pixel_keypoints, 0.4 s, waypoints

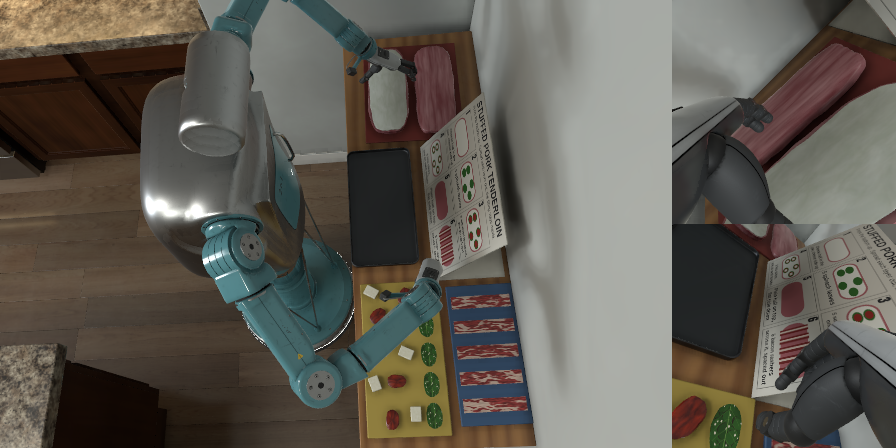R 229 148 1424, 10 38 92, 38 -87 32, 16, tips 15 24 124, 15 67 125, 6 44 74. L 160 -440 1724, 9 39 92, -100 5 7, 96, tips 15 32 111, 21 -125 111, 4 -125 112. Base. Camera 2367, -9 -38 -92

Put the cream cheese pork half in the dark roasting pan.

R590580537585611533591589535t499500500i500503500m500501500 L550247500532287500569284500t500500500i500501500m500499499 B500500500
